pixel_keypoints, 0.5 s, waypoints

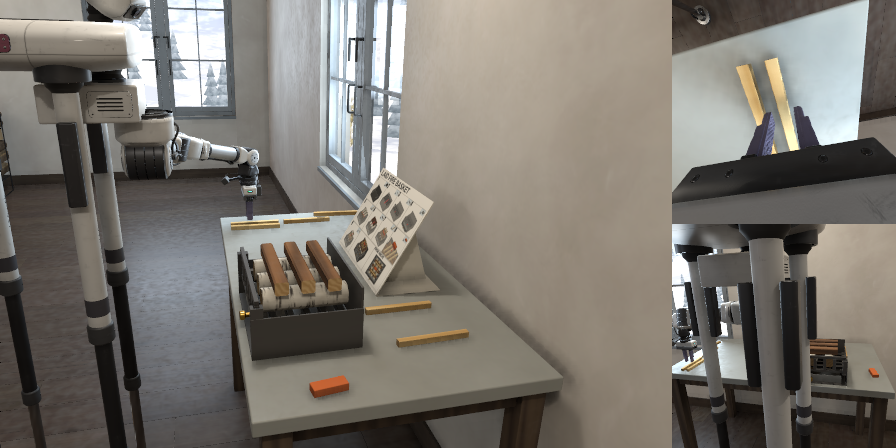R -325 -33 2023, -2 95 32, -25 -31 92, 28. Base. Camera 1424, 2 -95 -32

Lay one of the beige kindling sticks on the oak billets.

R412449504414498504413492504 B500500500
